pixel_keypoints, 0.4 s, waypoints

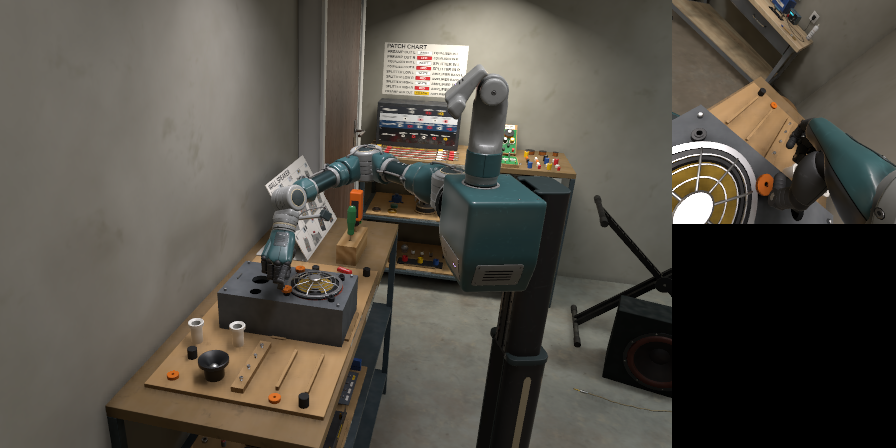R -133 156 1396, -7 92 38, -12 37 -92, 24, tips 17 20 107, 17 74 108, 7 44 74, -10 40 65, -21 39 59. Base. Camera 836, 2 -93 -37

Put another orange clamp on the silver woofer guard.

R442610417449668421435683420t500500501i500500501r500500501l500500500 B500500500
